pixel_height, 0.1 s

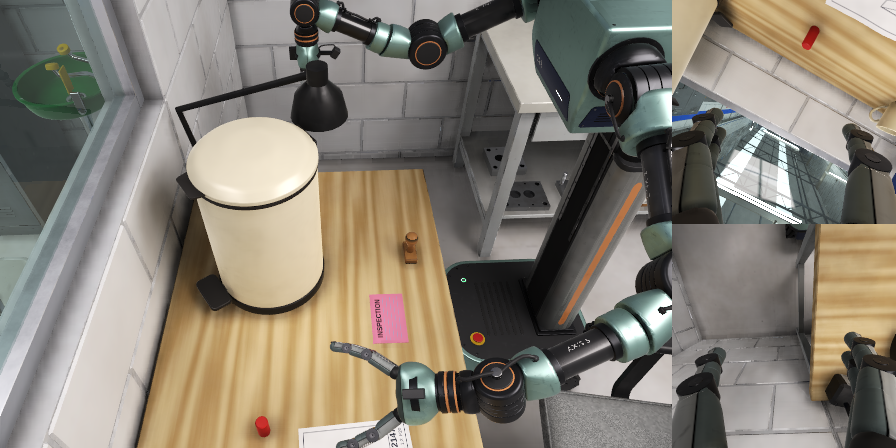R -84 777 1206, 0 100 0, 3 0 -100, 126, tips 0 -75 146, 12 74 147, -12 74 147. L -3 770 348, -95 28 10, 3 44 -90, 126, tips 0 75 145, 12 -74 147, -12 -74 147. Camera 985, -1 73 68, 100 2 0

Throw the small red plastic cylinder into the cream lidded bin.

R310098187500500500500 L343400193i500500500m500500500
